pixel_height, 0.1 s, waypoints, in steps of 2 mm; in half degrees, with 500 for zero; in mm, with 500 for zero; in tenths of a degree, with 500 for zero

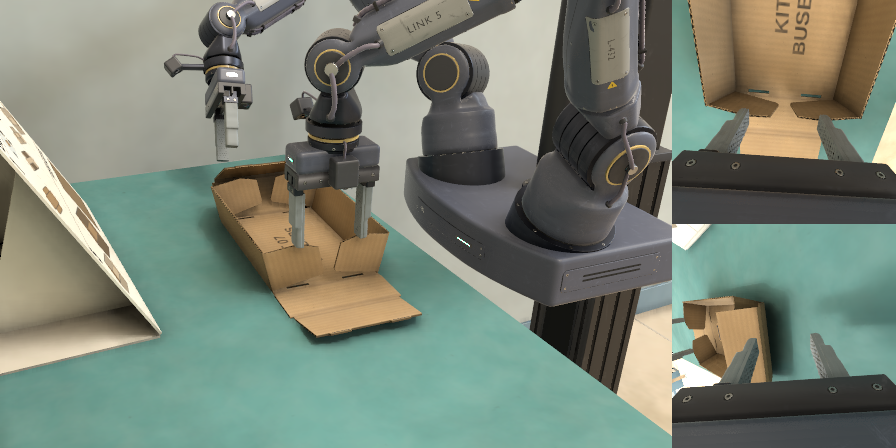R -168 418 1208, 10 77 -62, -33 62 71, 59. L 7 420 892, 0 100 -1, 91 0 41, 78. Base. Camera 1380, 1 42 91, 100 -4 0

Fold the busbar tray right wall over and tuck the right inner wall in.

R226147481 L328239474501499499479 B500501500
